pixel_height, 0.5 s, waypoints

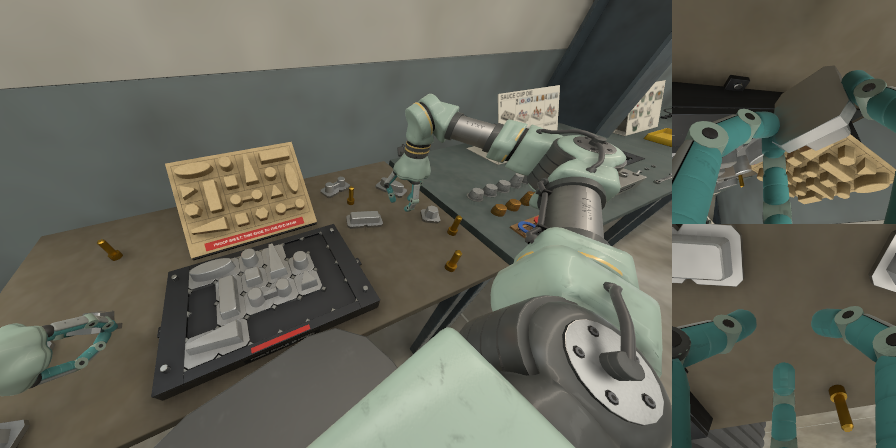R 205 412 537, 0 100 -1, 93 -1 -37, 45, tips 0 -30 146, 27 15 146, -26 15 147. L -445 435 160, 7 80 60, -99 1 11, 40, tips 0 52 147, 1 -12 145, -12 -17 149. Base. Camera 492, 0 69 73, 100 0 0

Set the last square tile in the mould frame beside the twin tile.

R403200080500500500500t500500500i500500500m500500500 L109339026505501500485t500482498i493502496m513519491 B500500500
